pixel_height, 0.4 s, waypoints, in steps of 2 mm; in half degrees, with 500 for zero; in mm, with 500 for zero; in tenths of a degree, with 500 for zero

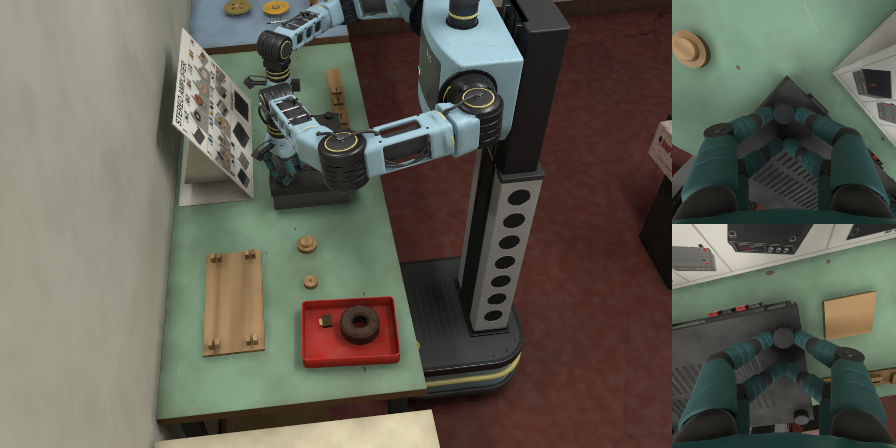R -185 1112 1440, 0 100 0, 8 0 100, 19, tips 18 -18 130, 19 17 131, -19 7 127, -19 -7 127. L -166 1111 1219, 0 100 0, -75 0 67, 19, tips 18 17 131, 19 -17 131, -19 -7 127, -19 6 127. Base. Camera 2030, -3 73 68, 100 4 0

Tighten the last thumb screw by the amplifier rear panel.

R282118459500521500486t500507498i498488496m500498499r500502499 L286173459500521500485t500493497i500511496m500502500r500498500 B500500500
